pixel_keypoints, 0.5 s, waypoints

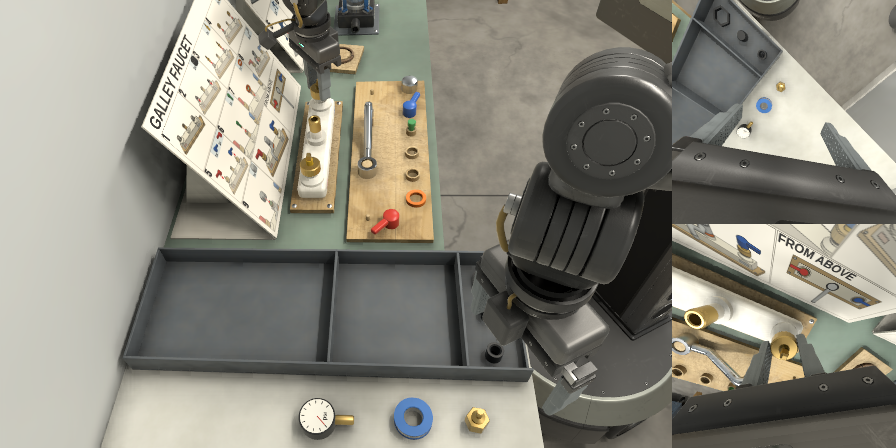R -34 -269 1078, 7 62 78, -54 -63 55, 35. L 182 127 551, 7 62 78, 42 69 -58, 110. Camera 761, -7 -62 -78

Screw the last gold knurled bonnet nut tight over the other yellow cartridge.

R476216501478308501486286500 L705592500721771500641612500
